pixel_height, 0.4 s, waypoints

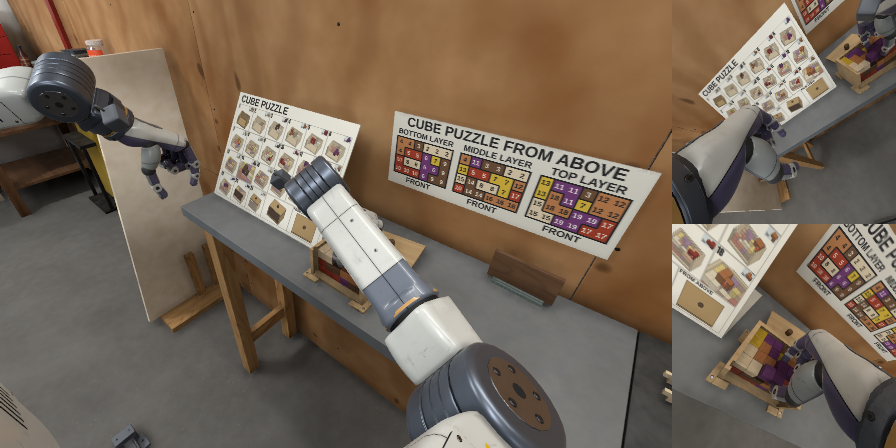R 27 433 500, 0 100 -1, 63 1 77, 24, tips 15 19 124, 14 73 126, 7 44 66, -10 41 59, -21 40 53. L -302 314 561, 0 100 0, -65 0 -76, 29, tips 15 -16 125, 15 -77 126, 7 -43 74, -9 -40 66, -22 -39 60. Camera 516, 0 59 81, 100 0 0

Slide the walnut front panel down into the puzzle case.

R350239116500500500505t500497500i500504500m500500506r500499504l500499503 L177184202500500500501t500501500i500500500m500500500r500500500l500500500
